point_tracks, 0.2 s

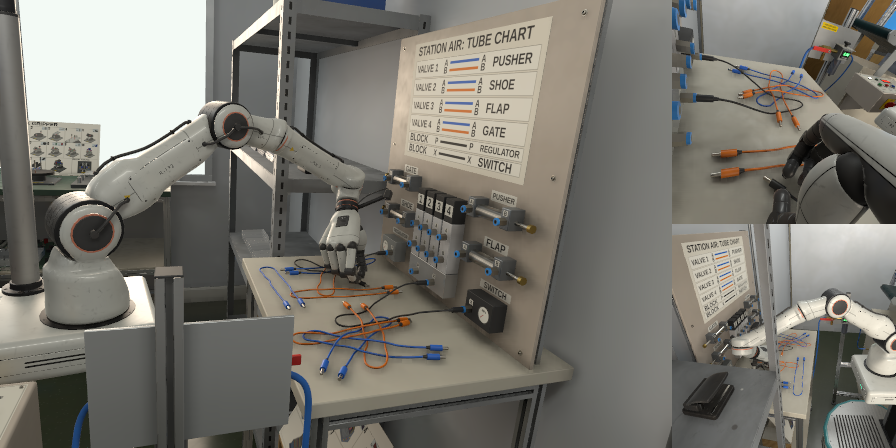R 61 153 1234, 19 97 16, -32 21 -92, 6, tips 25 47 153, 25 87 155, 9 62 103, -14 57 92, -30 56 83. Base. Camera 1311, 8 -97 -24
0: (349.4, 237.3, 1.215)
1: (359.3, 279.3, 1.246)
2: (356.6, 282.6, 1.222)
3: (0.025, 0.047, 0.153)
4: (0.025, 0.087, 0.155)
5: (0.009, 0.062, 0.103)
6: (-0.014, 0.057, 0.092)
7: (-0.030, 0.056, 0.083)
base: (0.000, 0.000, 0.000)

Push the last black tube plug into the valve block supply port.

0: (350.0, 238.5, 1.211)
1: (360.1, 280.5, 1.243)
2: (357.1, 284.1, 1.217)
3: (0.025, 0.045, 0.155)
4: (0.024, 0.089, 0.157)
5: (0.009, 0.062, 0.105)
6: (-0.014, 0.057, 0.094)
7: (-0.030, 0.055, 0.085)
